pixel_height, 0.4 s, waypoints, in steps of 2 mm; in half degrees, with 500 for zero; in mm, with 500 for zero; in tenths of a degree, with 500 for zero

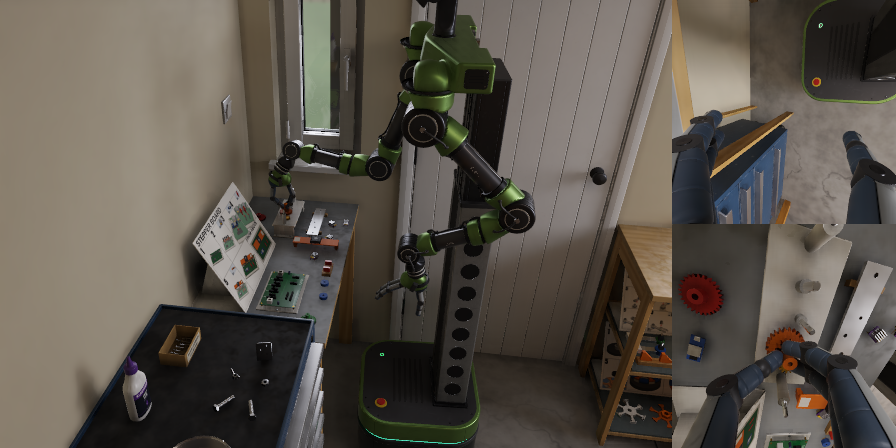R -202 1186 2095, 12 99 -7, 99 -11 13, 0, tips 0 -9 144, 12 6 145, -12 11 146. L 217 1270 1577, -37 92 14, 91 39 -16, 126, tips 0 75 145, 12 -74 147, -12 -74 147. Base. Camera 2083, 0 52 85, 100 0 0

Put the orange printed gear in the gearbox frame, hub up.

R283204447500489500500t500507497i500499500m500489495 L398302406 B500500500
